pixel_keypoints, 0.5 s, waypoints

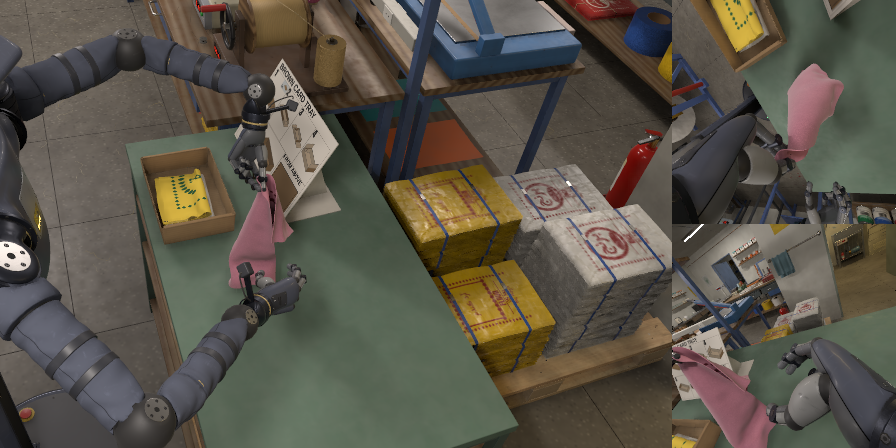R -133 109 1536, -24 -32 92, 97 -8 23, 50, tips 15 15 124, 24 79 126, 7 79 125, -10 40 66, -22 39 59. L -175 -86 1600, 26 95 -17, 62 -30 -73, 0, tips 18 -44 124, 25 -51 126, 6 -44 124, -10 -43 56, -22 -42 51. Base. Camera 2270, 11 -69 -72

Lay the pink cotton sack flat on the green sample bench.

R457576566435549563461546561t500500500i500500500m500500500r500500500l501500500 L412372500t500478490i495513495m498508495r500500500l500500500 B500500500
